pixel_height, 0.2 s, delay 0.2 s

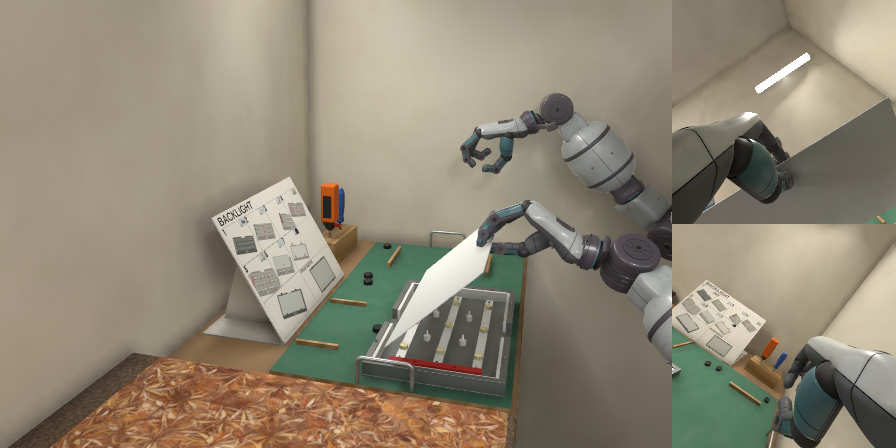R 380 327 1640, -36 93 8, -90 -37 21, 6, tips 24 39 133, 26 77 136, 9 54 93. L 289 366 1131, -86 42 30, 40 91 -14, 0, tips 23 -46 152, 31 -62 154, 5 -63 153. Base. Camera 599, 0 28 96, 100 1 0

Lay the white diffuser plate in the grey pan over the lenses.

R476168273t500500500i500499500m500500500 L490240227501500500500t503473489i497520490m501510494 B500500500
